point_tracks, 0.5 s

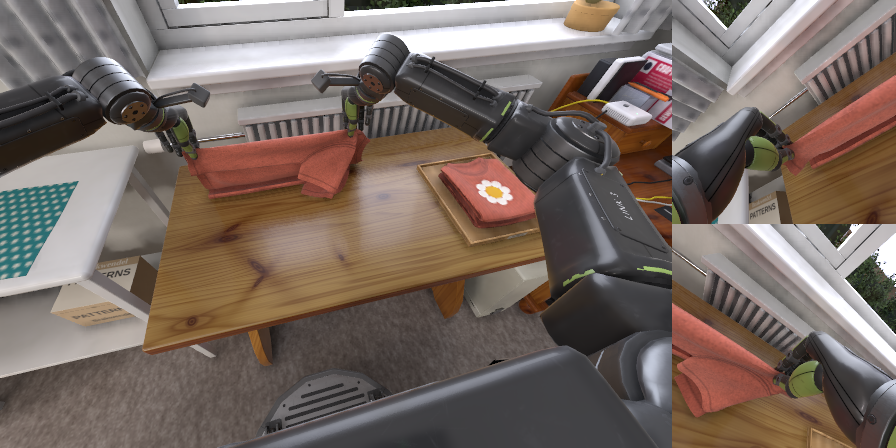R 35 -233 632, -3 54 84, -22 -82 52, 0, tips 16 37 125, 22 50 126, 4 47 125, -13 47 122, -28 49 110. L -320 -163 576, -2 55 84, 24 82 -53, 0, tips 16 -40 125, 22 -53 126, 3 -47 126, -13 -47 122, -27 -49 110. Base. Head -14 52. Camera 507, 0 -62 -79
0: (353.4, 78.2, 0.531)
1: (350.2, 130.5, 0.627)
2: (348.2, 125.3, 0.637)
3: (0.016, 0.037, 0.125)
4: (0.022, 0.050, 0.126)
5: (0.004, 0.047, 0.125)
6: (-0.013, 0.047, 0.122)
7: (-0.028, 0.049, 0.110)
10: (162.8, 99.1, 0.476)
11: (191.2, 153.1, 0.571)
12: (191.7, 147.1, 0.582)
13: (0.016, -0.040, 0.125)
14: (0.022, -0.053, 0.126)
15: (0.003, -0.047, 0.126)
16: (-0.013, -0.047, 0.122)
17: (-0.027, -0.049, 0.110)
base: (0.000, 0.000, 0.000)
head: (-0.248, 0.900)

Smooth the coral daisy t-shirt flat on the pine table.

0: (350.8, 64.6, 0.535)
1: (347.7, 117.9, 0.632)
2: (345.7, 112.8, 0.642)
3: (0.022, 0.080, 0.099)
4: (0.018, 0.025, 0.112)
5: (0.005, 0.036, 0.118)
7: (-0.028, 0.048, 0.110)
10: (160.9, 84.2, 0.480)
11: (189.4, 139.6, 0.577)
12: (189.9, 133.7, 0.587)
13: (0.022, -0.084, 0.099)
14: (0.019, -0.027, 0.113)
15: (0.005, -0.035, 0.118)
16: (-0.013, -0.048, 0.122)
